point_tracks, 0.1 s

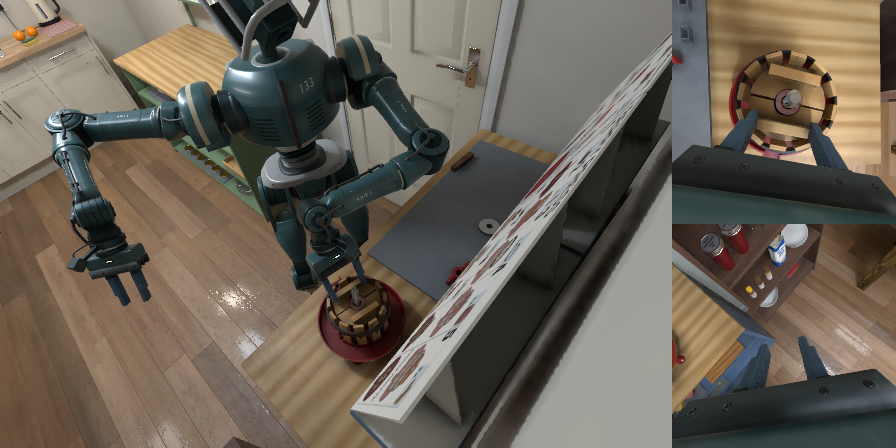R -464 170 801, 21 92 34, -98 21 4, 40. L 29 150 818, 36 81 46, -84 50 -23, 69. Base. Camera 1701, -16 -63 -76
0: (111.8, 250.2, 0.760)
1: (146.7, 293.7, 0.799)
2: (121.9, 299.0, 0.802)
10: (328.6, 247.0, 0.763)
11: (331.5, 296.9, 0.808)
12: (362.6, 276.5, 0.828)
base: (0.000, 0.000, 0.000)

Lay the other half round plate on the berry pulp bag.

10: (328.7, 247.0, 0.763)
11: (329.0, 298.6, 0.806)
12: (365.0, 275.0, 0.830)
